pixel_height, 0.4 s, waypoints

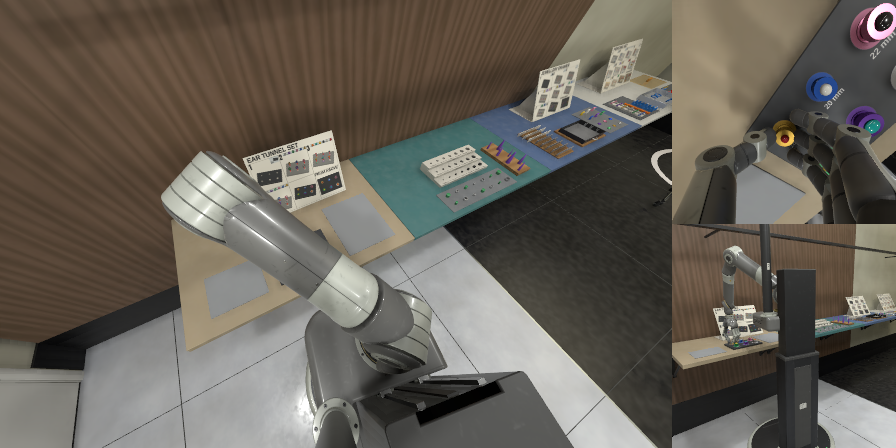R -234 828 440, 0 100 -1, 87 0 -49, 21, tips 0 -22 175, 30 16 177, 0 22 179, -30 16 177. Base. Camera 870, 0 82 57, 100 0 0

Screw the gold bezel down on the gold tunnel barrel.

R279251043501499500507t500496500i500504500m500504500r500505500 B500500500
